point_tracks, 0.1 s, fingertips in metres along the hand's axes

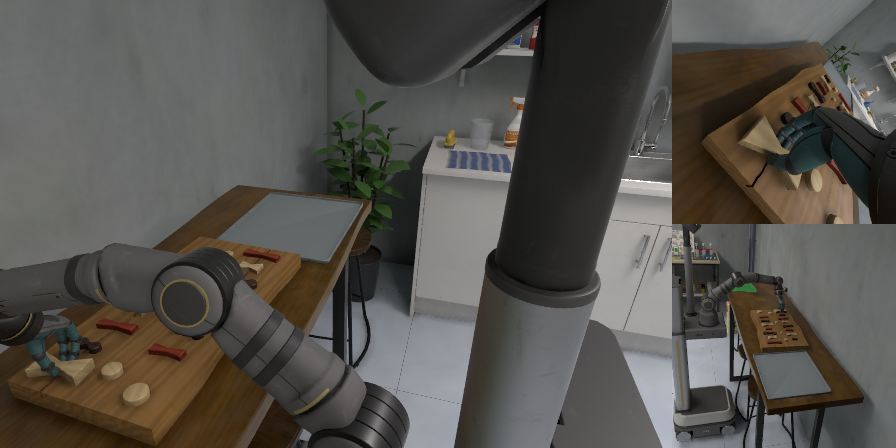R -455 232 735, 3 93 37, 21 -37 91, 14, tips 13 26 105, 20 52 105, 5 52 105. Base. Camera 580, 1 -90 -43
0: (39.5, 300.4, 0.690)
1: (51.2, 370.0, 0.719)
2: (67.0, 356.6, 0.750)
3 thumb: (0.013, 0.026, 0.105)
4 index: (0.020, 0.052, 0.105)
5 middle: (0.005, 0.052, 0.105)
base: (0.000, 0.000, 0.000)

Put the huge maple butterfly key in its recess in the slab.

0: (38.3, 296.0, 0.683)
1: (49.7, 365.3, 0.716)
2: (67.2, 349.8, 0.749)
3 thumb: (0.013, 0.023, 0.105)
4 index: (0.020, 0.055, 0.105)
5 middle: (0.005, 0.055, 0.105)
